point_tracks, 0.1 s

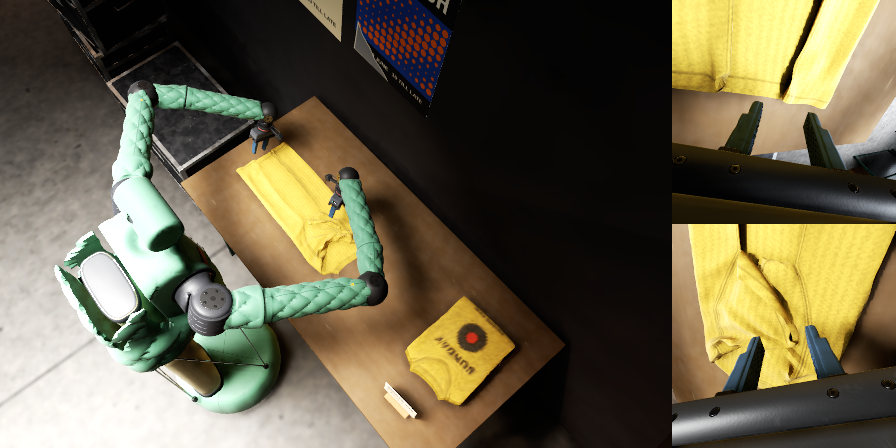R -5 -55 2351, -25 61 75, 49 -59 64, 46. L -347 -338 2518, -28 65 71, -70 37 -61, 46. Base. Camera 2184, -3 -44 -90
0: (341.2, 191.5, 2.261)
1: (329.8, 214.5, 2.330)
2: (337.6, 205.4, 2.372)
10: (263.0, 127.8, 2.432)
11: (252.3, 150.3, 2.497)
12: (263.8, 146.1, 2.538)
base: (0.000, 0.000, 0.000)

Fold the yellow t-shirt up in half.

0: (330.5, 186.5, 2.264)
1: (319.1, 208.6, 2.338)
2: (329.1, 200.7, 2.377)
10: (264.4, 125.6, 2.431)
11: (255.3, 148.8, 2.499)
12: (265.6, 143.0, 2.539)
